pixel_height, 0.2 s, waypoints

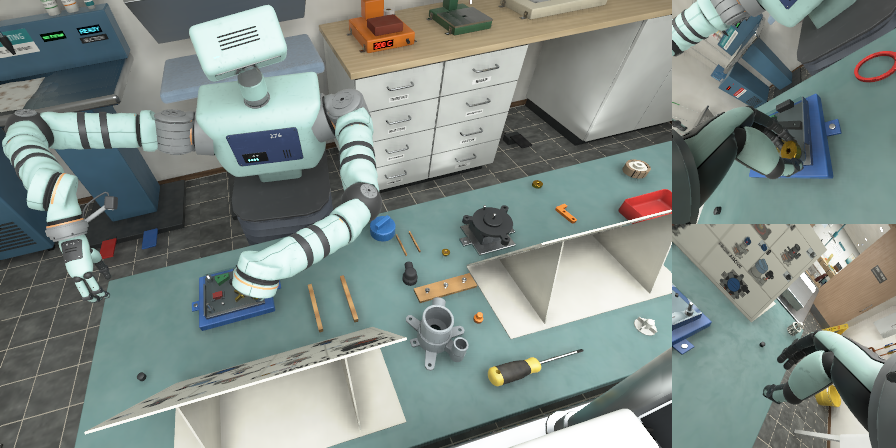R -520 584 400, 0 100 0, 25 0 -97, 35, tips 12 16 105, 18 63 105, 3 63 106. L -237 679 428, 0 100 0, 73 0 -69, 23, tips 12 -19 105, 18 -55 105, 3 -53 105. Base. Camera 738, -6 74 67, 100 8 0

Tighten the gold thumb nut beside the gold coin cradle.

R104284154500500500499t500500500i500500500m500500500 L254291058500500500513t501504500i499492500m500490500 B500500500
